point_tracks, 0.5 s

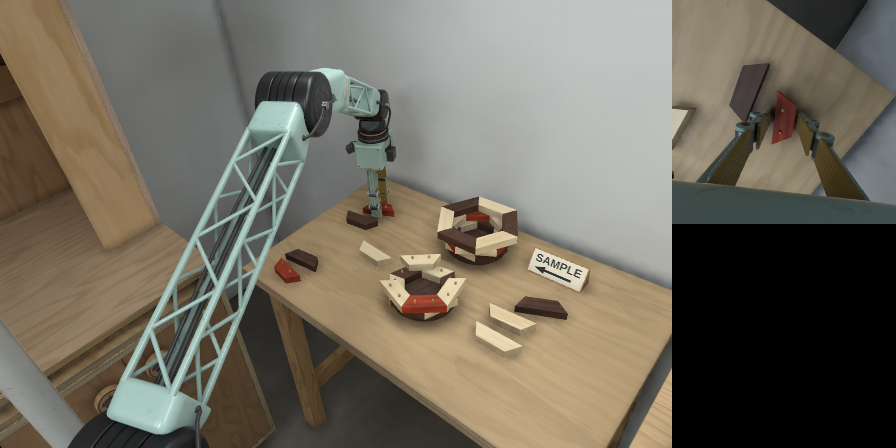R 139 -63 1557, 13 79 60, 36 -60 72, 53. Base. Camera 927, -13 -79 -60
0: (375.7, 171.1, 1.486)
1: (375.2, 210.0, 1.531)
2: (381.9, 197.0, 1.584)
base: (0.000, 0.000, 0.000)

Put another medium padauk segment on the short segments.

0: (375.7, 171.2, 1.486)
1: (376.4, 207.7, 1.540)
2: (380.9, 199.2, 1.575)
